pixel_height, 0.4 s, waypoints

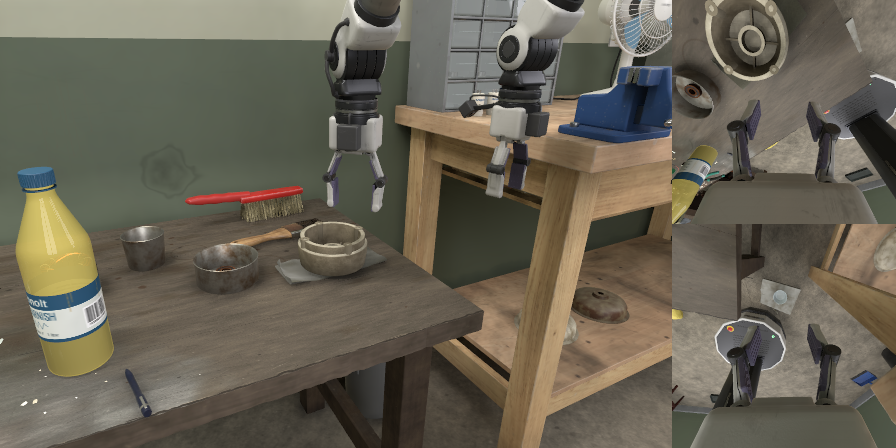R 292 221 737, 0 100 0, 75 0 66, 60. L 31 230 682, 0 100 1, 95 0 -32, 60. Camera 386, 0 37 93, 100 0 0

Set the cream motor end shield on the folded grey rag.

R505185165500500500500 L352196164499500500500
